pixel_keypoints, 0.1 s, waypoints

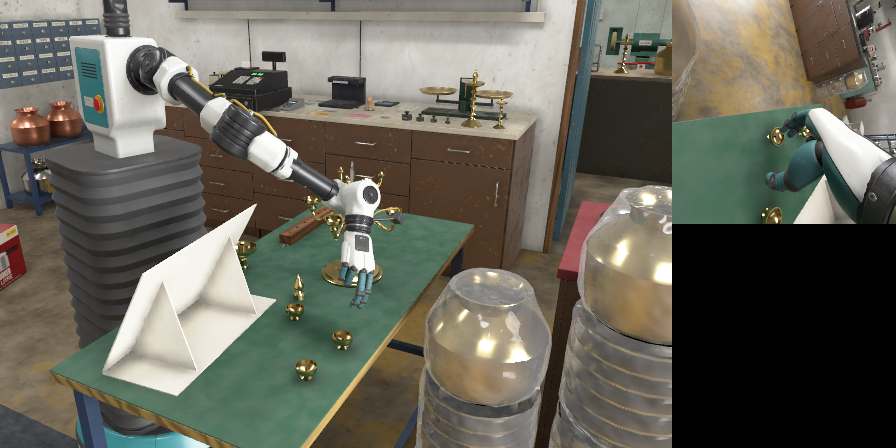R 38 157 1323, -29 87 39, 22 46 -86, 68, tips 15 5 124, 24 88 125, 6 88 125, -10 40 66, -22 39 60. Base. Camera 740, -1 -93 -37

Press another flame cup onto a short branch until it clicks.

R514550487510607486509634486t500499500i500501500m500500500r500499499l500500499 B500500500
